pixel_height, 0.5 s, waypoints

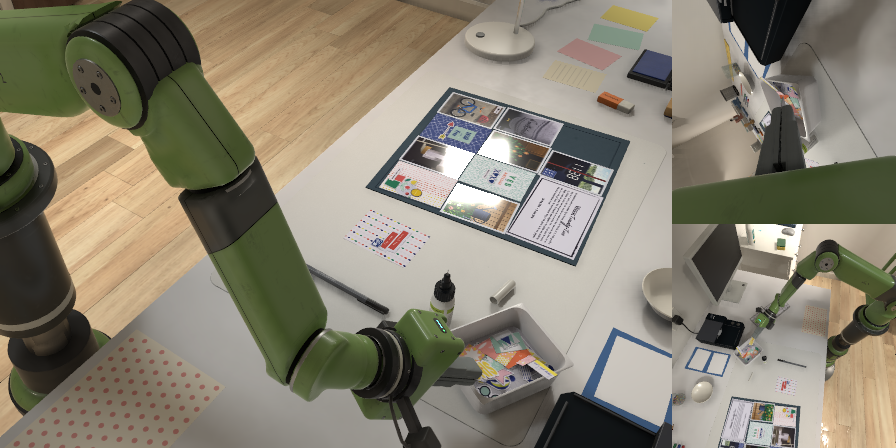R 151 611 406, 74 59 33, -54 81 -24, 0. Camera 683, 0 69 72, 100 0 0

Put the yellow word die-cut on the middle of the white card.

R462348108500499500501
